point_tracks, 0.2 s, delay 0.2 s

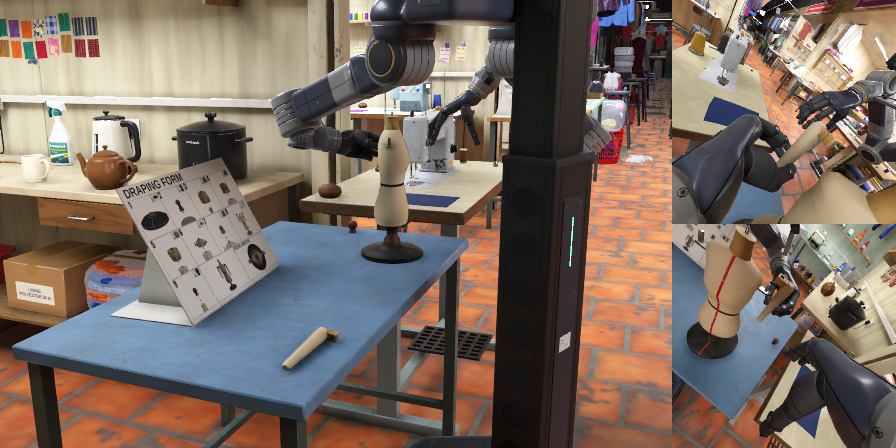R 319 -224 1911, 1 97 23, -97 -5 24, 96, tips 15 -12 123, 21 106 124, 4 106 125, -13 106 122, -28 105 102. L 139 -199 1872, 91 35 -24, -33 24 -91, 15, tips 16 -32 124, 23 -63 125, 6 -60 125, -10 -43 56, -22 -42 51. Base. Camera 520, -1 -97 -24
0: (454.6, 94.5, 1.883)
1: (475.3, 140.1, 1.897)
2: (431.8, 139.3, 1.925)
3: (0.015, -0.012, 0.123)
4: (0.021, 0.106, 0.124)
5: (0.004, 0.106, 0.125)
6: (-0.013, 0.106, 0.122)
7: (-0.028, 0.105, 0.102)
10: (346.3, 133.2, 1.901)
11: (385.9, 148.6, 1.857)
12: (389.4, 146.7, 1.888)
13: (0.016, -0.032, 0.124)
14: (0.023, -0.063, 0.125)
15: (0.006, -0.060, 0.125)
16: (-0.010, -0.043, 0.056)
17: (-0.022, -0.042, 0.051)
base: (0.000, 0.000, 0.000)

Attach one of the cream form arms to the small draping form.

0: (454.5, 94.5, 1.883)
1: (475.2, 140.1, 1.897)
2: (431.7, 139.3, 1.925)
3: (0.015, -0.012, 0.124)
4: (0.021, 0.106, 0.125)
6: (-0.013, 0.107, 0.122)
10: (349.2, 135.1, 1.899)
11: (389.9, 149.4, 1.861)
12: (391.8, 148.6, 1.880)
13: (0.014, -0.043, 0.121)
14: (0.023, -0.060, 0.124)
15: (0.005, -0.052, 0.121)
